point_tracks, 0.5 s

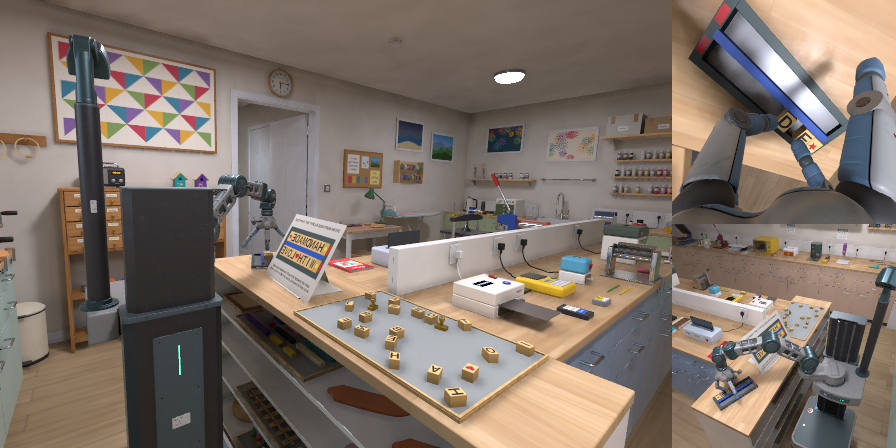R -355 114 1718, -2 99 13, -24 -13 96, 32, tips 0 -24 158, 115 0 146, 0 28 158, -115 0 145. Base. Camera 417, 3 -99 -13
0: (266.1, 222.0, 1.702)
1: (266.4, 246.1, 1.692)
2: (266.0, 244.1, 1.743)
3: (0.000, -0.024, 0.158)
4: (0.115, 0.000, 0.146)
5: (0.000, 0.028, 0.158)
6: (-0.115, 0.000, 0.145)
base: (0.000, 0.000, 0.000)

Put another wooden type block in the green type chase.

0: (256.9, 210.6, 1.593)
1: (257.2, 236.1, 1.587)
2: (256.8, 234.6, 1.629)
3: (0.000, -0.021, 0.156)
4: (0.117, 0.000, 0.143)
5: (0.000, 0.022, 0.156)
6: (-0.117, 0.000, 0.144)
